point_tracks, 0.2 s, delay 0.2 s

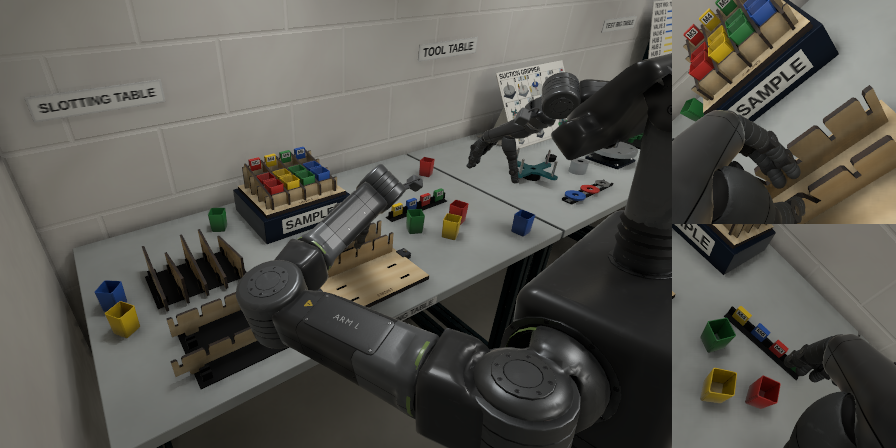R 375 -128 1013, 1 85 53, -65 -39 65, 96, tips 15 -12 123, 21 106 124, 4 106 125, -13 107 122, -28 104 102. L 41 37 972, -1 81 58, 51 50 -70, 14, tips 15 -32 125, 24 -62 126, 6 -61 125, -10 -40 65, -22 -39 59. Base. Camera 634, -1 -85 -53
0: (501.3, 120.6, 0.950)
1: (513.8, 177.4, 0.975)
2: (470.7, 162.3, 1.050)
3: (0.015, -0.012, 0.123)
4: (0.021, 0.106, 0.124)
5: (0.004, 0.106, 0.125)
6: (-0.013, 0.107, 0.122)
7: (-0.028, 0.104, 0.102)
10: (354.5, 194.6, 0.903)
11: (356.8, 243.0, 0.961)
12: (348.7, 235.1, 0.984)
13: (0.015, -0.032, 0.125)
14: (0.024, -0.062, 0.126)
15: (0.006, -0.061, 0.125)
16: (-0.010, -0.040, 0.065)
17: (-0.022, -0.039, 0.059)
base: (0.000, 0.000, 0.000)

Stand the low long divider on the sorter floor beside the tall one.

0: (501.2, 120.6, 0.949)
1: (513.7, 177.4, 0.974)
2: (470.6, 162.3, 1.050)
10: (318.0, 195.6, 0.856)
11: (323.0, 247.1, 0.911)
12: (315.1, 238.8, 0.936)
16: (-0.010, -0.041, 0.066)
